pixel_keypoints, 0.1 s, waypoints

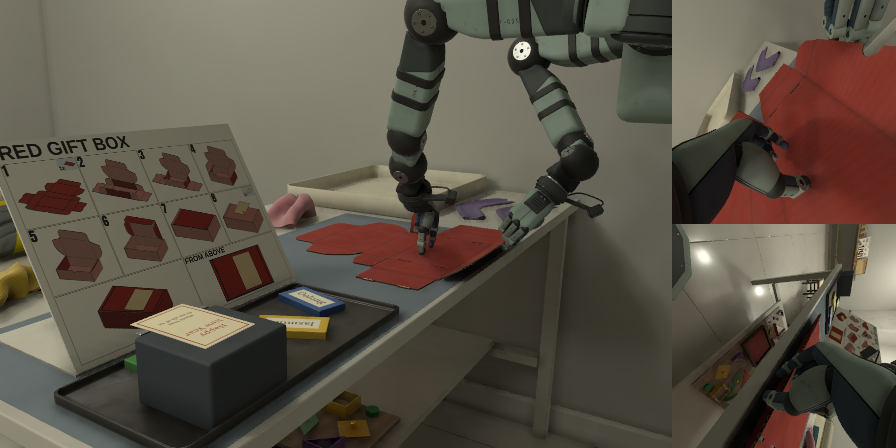R 346 39 1210, -34 68 65, -69 29 -66, 12, tips 13 22 105, 13 57 106, 5 36 62, -8 33 56. L 185 44 1237, -1 97 24, -44 21 -87, 29, tips 13 -10 105, 13 -66 105, 5 -36 62, -9 -34 55. Base. Camera 1123, 1 -97 -23

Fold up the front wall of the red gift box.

R701456502673516504663525500t499500500i499500500m500501501r500500500 L592456500586547502592539498t500495500i499493501m500500501r500500500 B501499500
